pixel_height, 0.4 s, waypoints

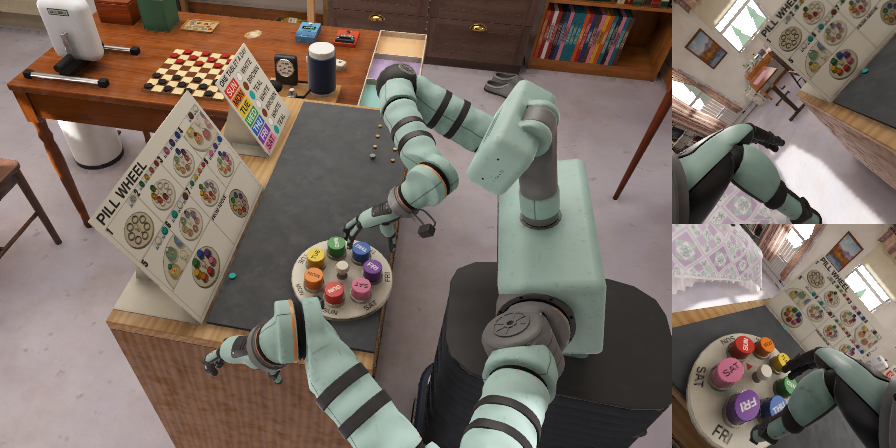R 78 774 695, -1 100 0, -99 -1 15, 72, tips 13 -3 105, 18 82 106, 3 81 105. L -132 731 392, 0 100 1, 97 0 -23, 81, tips 13 11 103, 18 -87 105, 3 -89 105. Camera 881, 1 72 70, 100 -1 0

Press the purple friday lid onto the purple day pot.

R356210145500493500509t500493499i500508499m500509500 L245371150t500500500i500498500m500500500
